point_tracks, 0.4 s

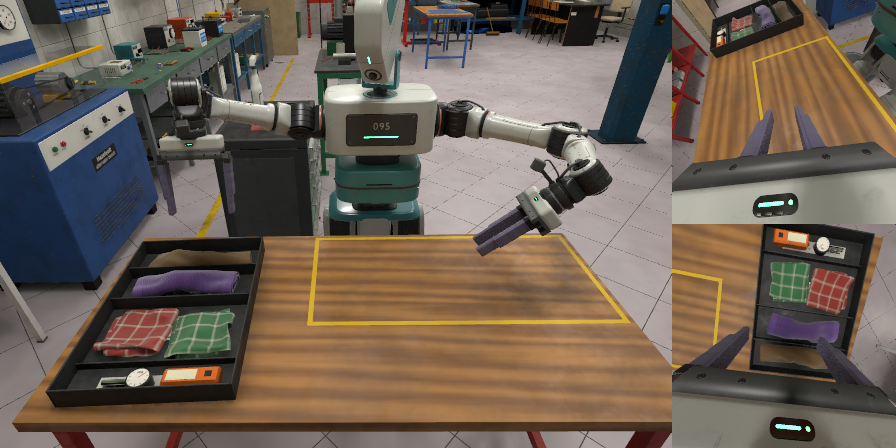R -313 -36 962, 3 94 34, -100 3 -1, 126. L 337 47 956, -73 55 40, 14 -45 88, 40. Base. Camera 1535, -2 -85 -53
0: (193.5, 156.2, 0.921)
1: (232.3, 206.4, 0.963)
2: (169.5, 208.4, 0.962)
10: (528.0, 214.1, 0.908)
11: (478.4, 236.9, 0.983)
12: (482.7, 249.8, 0.930)
base: (0.000, 0.000, 0.000)

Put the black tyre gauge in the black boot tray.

done
